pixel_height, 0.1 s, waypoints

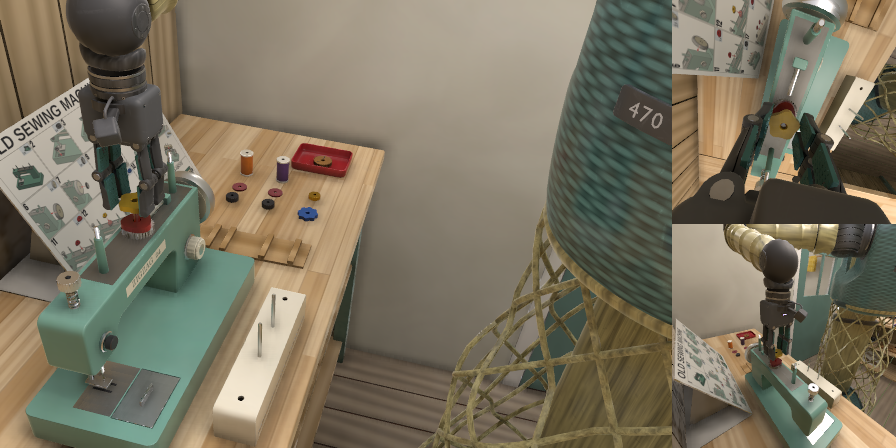R -231 439 658, 0 100 0, 98 0 -22, 38. Base. Camera 694, 5 58 81, 100 -9 0

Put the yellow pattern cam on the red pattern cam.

R133196247500500501494 B500500500
